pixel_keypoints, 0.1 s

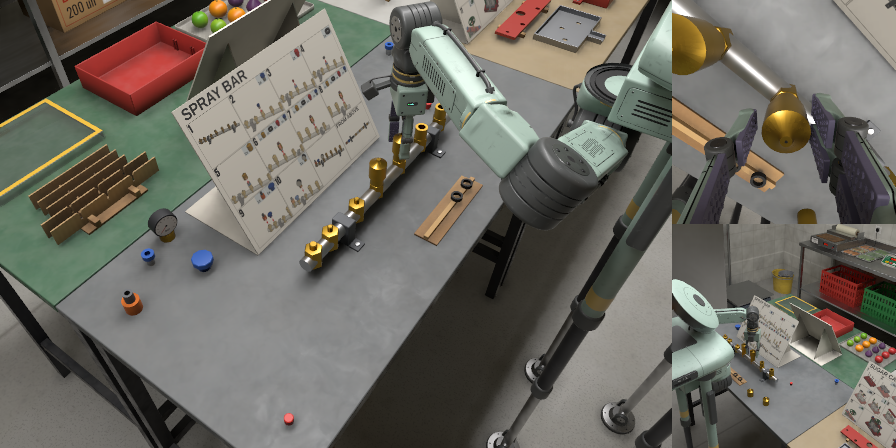R 130 -162 1113, 0 67 74, -10 -74 67, 43. Base. Camera 830, 0 -67 -75

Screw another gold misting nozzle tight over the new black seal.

R570298500575388503555362497
